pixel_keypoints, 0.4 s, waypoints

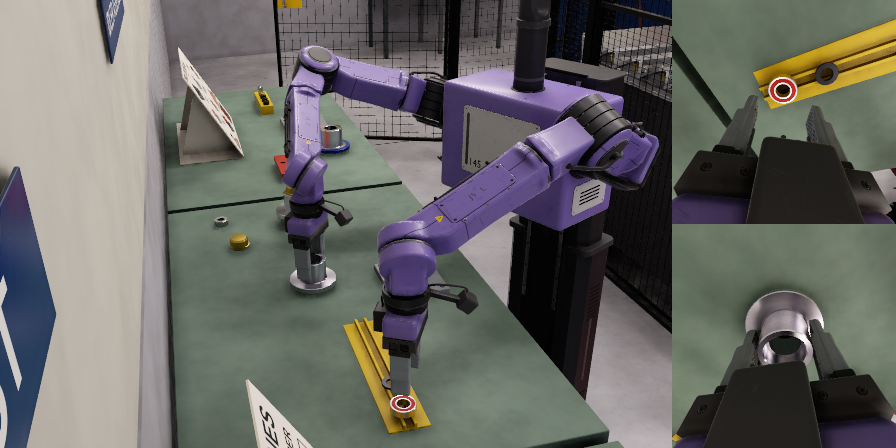R -52 87 1473, 4 90 44, 37 -42 83, 58. L 106 227 1082, 4 90 44, 30 -43 85, 58. Base. Camera 766, -4 -90 -44

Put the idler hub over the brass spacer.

R470460489467552492480529487 L568621500573698500562744500 B500500500
